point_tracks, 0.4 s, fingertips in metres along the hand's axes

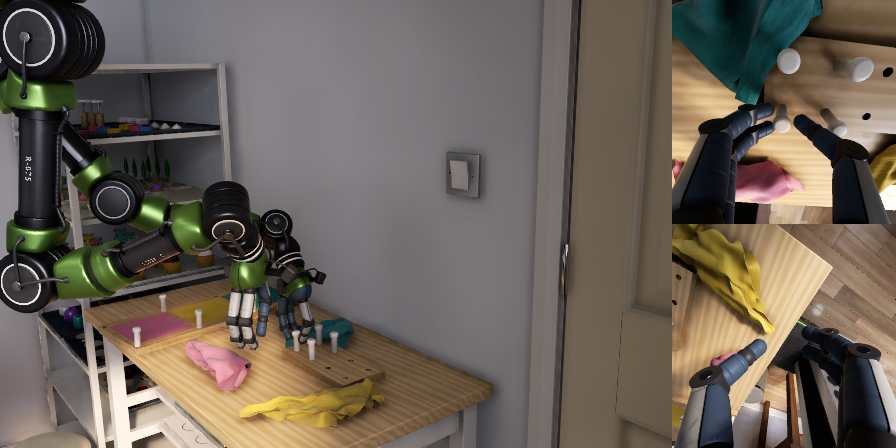R -139 187 1128, 2 98 21, -31 21 -93, 38, tips 0 -28 145, 12 27 146, -12 27 147. L -87 243 1469, 3 98 21, 60 16 -79, 21, tips 0 20 146, 12 -19 147, -12 -18 147. Base. Camera 1383, -3 -98 -21
0: (249.4, 264.8, 1.102)
1: (260.2, 326.9, 1.155)
2: (245.7, 339.3, 1.101)
3 thumb: (0.000, -0.028, 0.145)
4 index: (0.012, 0.027, 0.146)
5 middle: (-0.012, 0.027, 0.147)
10: (293.7, 280.9, 1.444)
11: (301.0, 335.6, 1.453)
12: (290.8, 330.3, 1.486)
13 thumb: (0.000, 0.020, 0.146)
14 index: (0.012, -0.019, 0.147)
15 middle: (-0.012, -0.018, 0.147)
base: (0.000, 0.000, 0.000)

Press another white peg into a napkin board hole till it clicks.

5 middle: (-0.012, 0.026, 0.147)
10: (293.7, 280.9, 1.444)
11: (299.1, 334.5, 1.459)
12: (292.8, 331.3, 1.479)
13 thumb: (0.000, 0.012, 0.146)
14 index: (0.012, -0.010, 0.147)
15 middle: (-0.012, -0.008, 0.147)
